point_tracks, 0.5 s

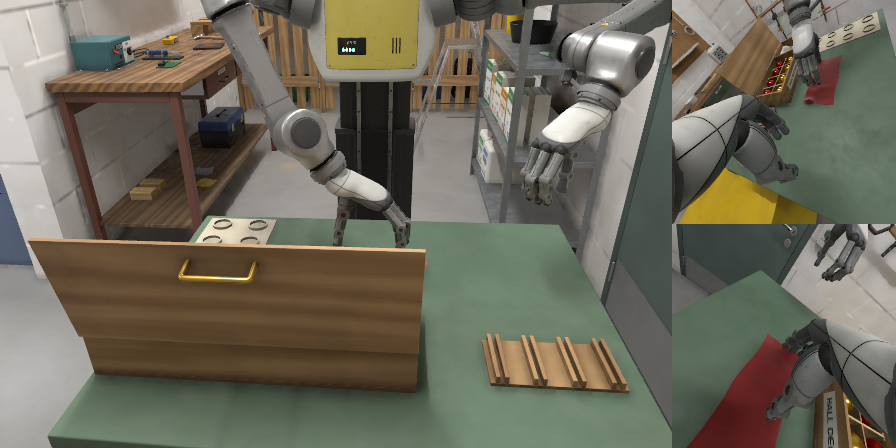R 59 29 952, 4 88 47, 99 3 -13, 96, tips 10 -4 134, 25 108 136, 7 108 135, -11 108 131. L 360 -59 891, 3 88 47, 85 -27 46, 50, tips 13 -18 134, 25 -84 135, 6 -84 135, -11 -84 131. Base. Camera 539, -3 -88 -47
0: (366.7, 178.0, 0.896)
1: (335.6, 237.8, 0.960)
2: (399.3, 240.0, 0.945)
3: (0.010, -0.004, 0.134)
4: (0.025, 0.108, 0.136)
5: (0.007, 0.108, 0.135)
6: (-0.011, 0.108, 0.131)
10: (559.1, 119.3, 0.834)
11: (560.4, 183.4, 0.906)
12: (533.0, 193.2, 0.875)
13: (0.013, -0.018, 0.134)
14: (0.025, -0.084, 0.135)
15: (0.006, -0.084, 0.135)
16: (-0.011, -0.084, 0.131)
base: (0.000, 0.000, 0.000)

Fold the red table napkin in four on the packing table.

0: (366.8, 196.2, 0.909)
1: (339.9, 253.4, 0.976)
2: (397.6, 256.5, 0.956)
3: (0.010, 0.000, 0.135)
4: (0.025, 0.105, 0.136)
5: (0.007, 0.106, 0.135)
6: (-0.011, 0.107, 0.131)
10: (559.3, 119.4, 0.834)
11: (560.5, 183.4, 0.906)
12: (533.2, 193.2, 0.875)
14: (0.024, -0.084, 0.135)
15: (0.006, -0.084, 0.136)
